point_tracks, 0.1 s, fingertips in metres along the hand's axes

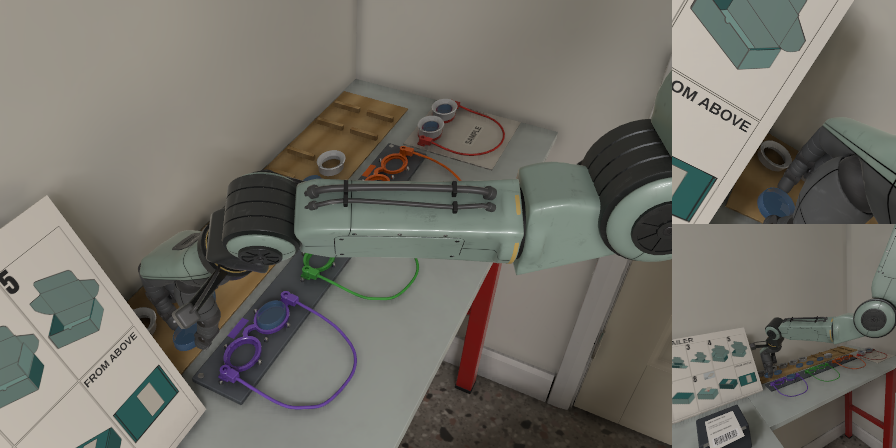R -179 126 817, -1 75 66, -79 -41 45, 15, tips 20 33 148, 20 80 150, 8 53 77, -14 50 69. Base. Camera 1428, 0 -75 -66
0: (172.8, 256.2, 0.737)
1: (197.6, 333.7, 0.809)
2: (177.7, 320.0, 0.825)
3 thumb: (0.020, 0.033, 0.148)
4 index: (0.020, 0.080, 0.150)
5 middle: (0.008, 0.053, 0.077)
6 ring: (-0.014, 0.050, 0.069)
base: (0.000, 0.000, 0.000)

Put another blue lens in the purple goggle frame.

0: (200.3, 256.8, 0.728)
1: (218.3, 332.2, 0.803)
2: (206.7, 324.0, 0.812)
3 thumb: (0.021, 0.040, 0.147)
4 index: (0.021, 0.073, 0.149)
6 ring: (-0.014, 0.051, 0.067)
